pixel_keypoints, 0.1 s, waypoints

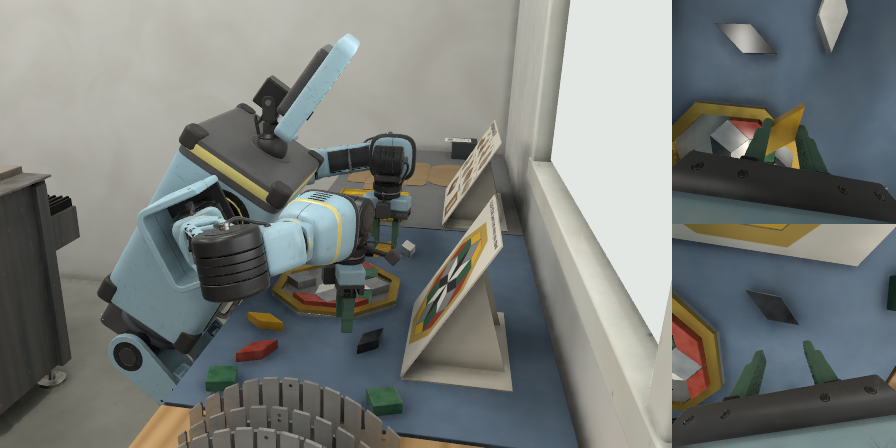R 15 179 1179, -5 95 32, 16 33 -93, 52. L 121 47 1530, -1 95 33, 95 11 -29, 33. Base. Camera 1464, 1 -95 -32

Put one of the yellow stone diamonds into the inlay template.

R515565478509640479518668479 L539470473546542476528540472 B500500500
